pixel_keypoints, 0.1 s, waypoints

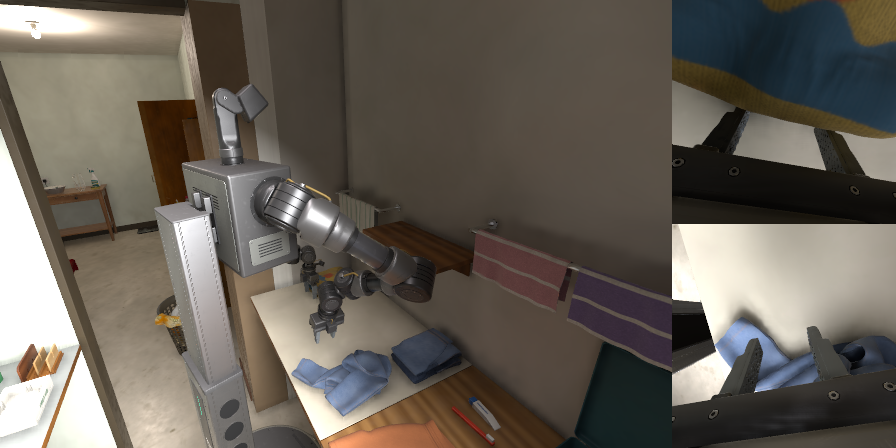R -39 399 1172, -9 81 57, 89 -19 41, 50. L -127 344 1654, 3 95 32, 53 25 -81, 71. Base. Camera 874, -5 -94 -33

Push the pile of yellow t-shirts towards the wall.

R491633501479671500497661500 L476567507481605507473593507
